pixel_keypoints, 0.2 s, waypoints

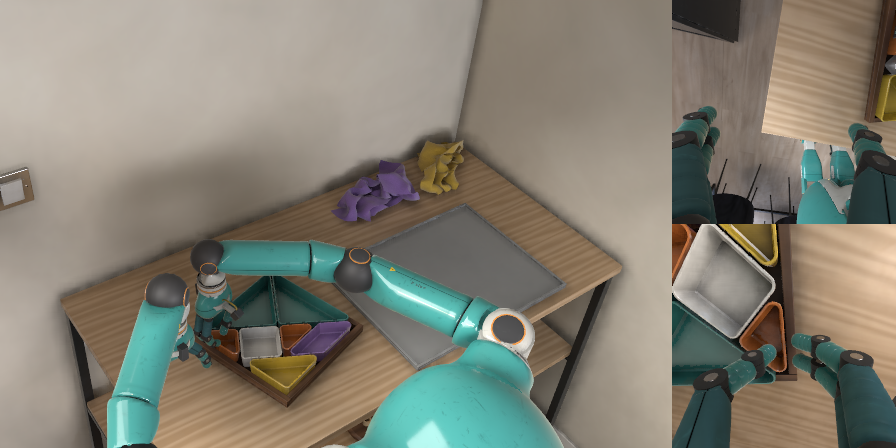R -257 240 1827, -1 74 67, -61 53 -59, 15, tips 0 -17 146, 12 15 146, -12 16 146. L -300 295 1560, -7 76 65, 70 -42 57, 126, tips 0 75 145, 12 -74 147, -12 -74 147. Base. Camera 1469, 7 -76 -65

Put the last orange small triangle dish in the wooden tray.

R377605499388654499377668499t500500499i500500500m500499500 L335671500 B500500500
